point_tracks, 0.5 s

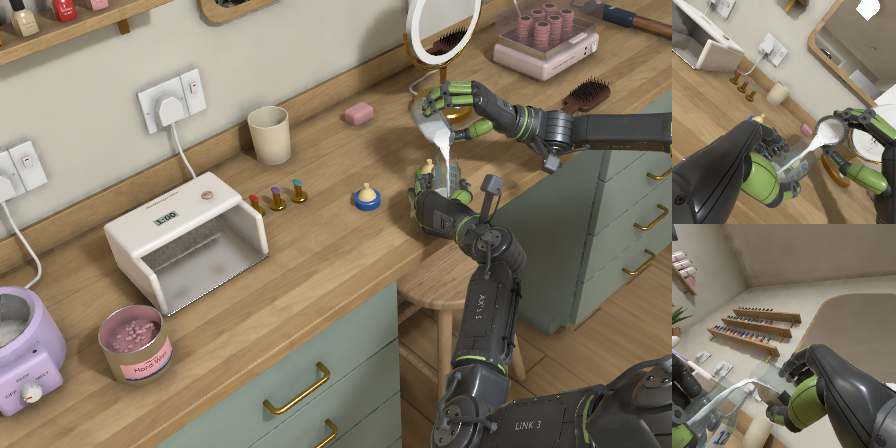R 171 -176 1227, -94 24 24, -34 -67 -66, 43, tips 17 15 124, 21 72 125, 4 73 126, -13 71 122, -28 66 109. L 188 -71 1231, 25 -48 84, 97 10 -23, 43, tips 15 -16 124, 21 -74 125, 5 -75 125, -12 -73 121, -28 -69 109. Camera 820, -8 -76 -65
0: (502.8, 101.9, 1.198)
1: (438.0, 135.0, 1.248)
2: (429.1, 107.3, 1.206)
3: (0.017, 0.015, 0.124)
4: (0.021, 0.072, 0.125)
5: (0.004, 0.073, 0.126)
6: (-0.013, 0.071, 0.122)
7: (-0.028, 0.066, 0.109)
10: (434.3, 214.2, 1.130)
11: (461.9, 183.4, 1.224)
12: (425.3, 180.4, 1.239)
13: (0.015, -0.016, 0.124)
14: (0.021, -0.074, 0.125)
15: (0.005, -0.075, 0.125)
16: (-0.012, -0.073, 0.121)
17: (-0.028, -0.069, 0.109)

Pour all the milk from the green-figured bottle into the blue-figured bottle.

0: (503.6, 102.6, 1.194)
1: (436.6, 129.7, 1.240)
2: (430.6, 109.6, 1.205)
3: (0.019, 0.055, 0.112)
4: (0.020, 0.050, 0.119)
5: (0.004, 0.060, 0.122)
6: (-0.012, 0.067, 0.121)
10: (434.2, 214.2, 1.130)
11: (457.5, 183.1, 1.226)
12: (429.5, 180.8, 1.237)
13: (0.018, -0.057, 0.112)
14: (0.020, -0.050, 0.119)
15: (0.005, -0.061, 0.122)
16: (-0.013, -0.069, 0.121)
17: (-0.028, -0.068, 0.109)
